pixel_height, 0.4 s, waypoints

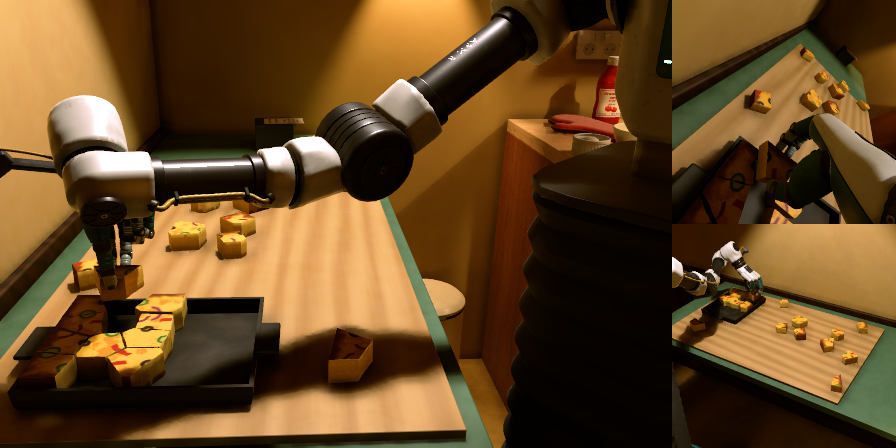R -285 343 731, 0 100 0, -14 0 99, 37, tips 15 19 125, 24 72 126, 6 71 126, -10 43 56, -22 42 51. Base. Camera 439, 0 36 93, 100 -1 0

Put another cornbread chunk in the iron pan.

R119270092500500499486t501510498i499495499m500497499r500500500l501498502 B500500500
